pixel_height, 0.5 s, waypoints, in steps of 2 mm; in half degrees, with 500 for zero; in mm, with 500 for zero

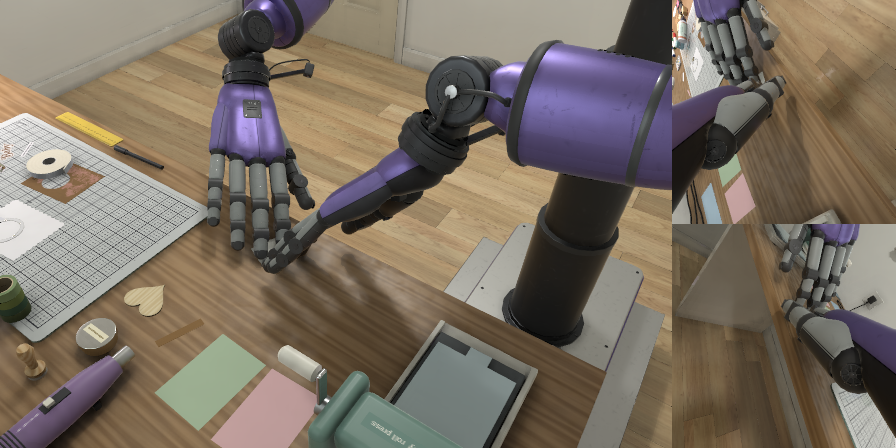R -154 731 855, -15 97 -17, 24 -13 -96, 51, tips 98 182 130, 46 250 170, 7 268 178, -31 254 171, -69 215 149. L 74 654 570, 7 89 -46, 83 -31 -47, 53, tips 97 -182 130, 48 -252 165, 7 -270 177, -30 -253 170, -68 -211 154. Camera 1438, 0 67 74, 100 -1 0

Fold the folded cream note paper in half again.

R258212349508498503497t500500500i503496505m501500501r500500500 L381295389495501492497t501500500i499503506m504503503l499496495
